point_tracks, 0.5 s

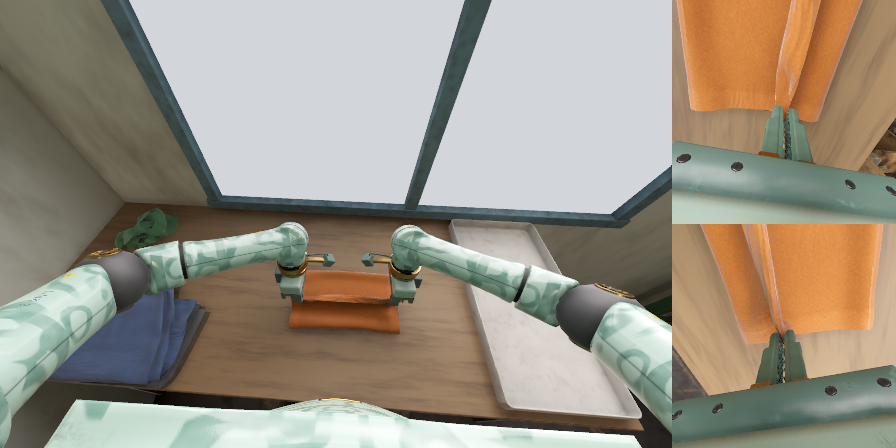R 156 201 663, -1 75 66, 6 -66 75, 4. L -100 195 672, 0 75 66, -6 65 -75, 4. Base. Head 3 50. Camera 1480, 0 -64 -77
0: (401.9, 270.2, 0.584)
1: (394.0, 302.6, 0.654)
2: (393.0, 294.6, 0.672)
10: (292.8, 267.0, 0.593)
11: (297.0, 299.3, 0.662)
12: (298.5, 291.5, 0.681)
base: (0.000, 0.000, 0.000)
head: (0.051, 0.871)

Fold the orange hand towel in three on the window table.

0: (398.2, 257.5, 0.637)
1: (391.7, 290.0, 0.702)
2: (390.8, 284.3, 0.718)
10: (297.6, 255.1, 0.642)
11: (300.3, 287.5, 0.708)
12: (301.4, 281.8, 0.723)
